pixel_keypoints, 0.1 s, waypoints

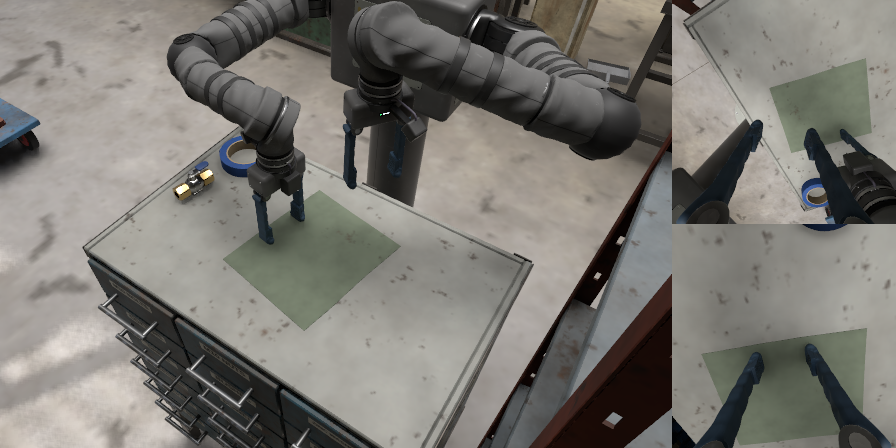R -104 -1 1017, -1 67 75, 69 -54 49, 65. L 63 -89 898, -1 66 75, -94 25 -23, 66. Camera 778, 1 -66 -75

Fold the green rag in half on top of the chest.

R441432502429518502461482502 L524394501500489494541459507
